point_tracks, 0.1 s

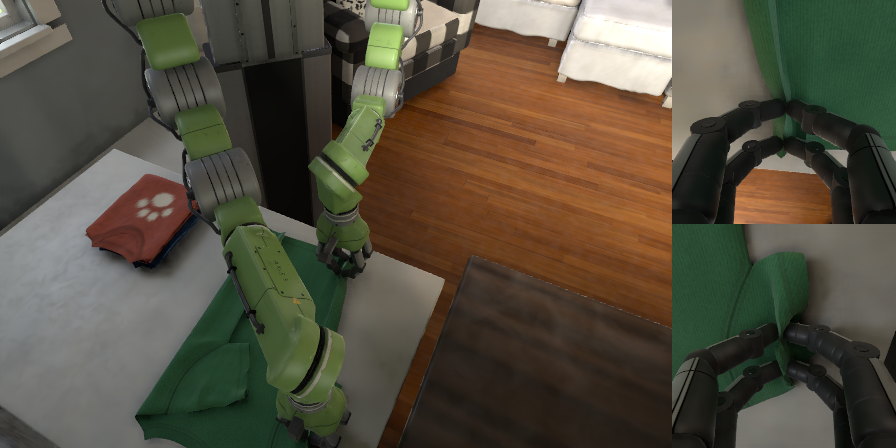R -33 314 673, 0 65 76, 91 31 -27, 0, tips 18 -10 144, 18 7 142, -18 8 143, -18 -8 143. L 19 82 858, 6 66 75, -91 -28 31, 0, tips 18 8 144, 18 -7 143, -18 -8 144, -18 8 143. Base. Camera 1490, 0 -65 -76
0: (310.1, 397.3, 0.582)
1: (307.9, 420.6, 0.676)
2: (319.6, 426.4, 0.670)
3: (0.018, -0.010, 0.144)
4: (0.018, 0.007, 0.142)
5: (-0.018, 0.008, 0.143)
6: (-0.018, -0.008, 0.143)
10: (341.6, 224.6, 0.768)
11: (339.8, 262.4, 0.861)
12: (349.0, 265.5, 0.855)
13: (0.018, 0.008, 0.144)
14: (0.018, -0.007, 0.143)
15: (-0.018, -0.008, 0.144)
16: (-0.018, 0.008, 0.143)
base: (0.000, 0.000, 0.000)

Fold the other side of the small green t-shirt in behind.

0: (307.7, 397.0, 0.588)
1: (305.8, 419.9, 0.682)
2: (317.1, 425.5, 0.677)
3: (0.018, 0.004, 0.138)
4: (0.018, -0.012, 0.134)
5: (-0.018, -0.012, 0.133)
6: (-0.018, 0.012, 0.133)
10: (341.5, 224.7, 0.768)
11: (339.8, 262.5, 0.861)
12: (349.0, 265.6, 0.854)
13: (0.018, -0.010, 0.134)
14: (0.018, 0.019, 0.128)
15: (-0.018, 0.020, 0.127)
16: (-0.018, -0.020, 0.127)
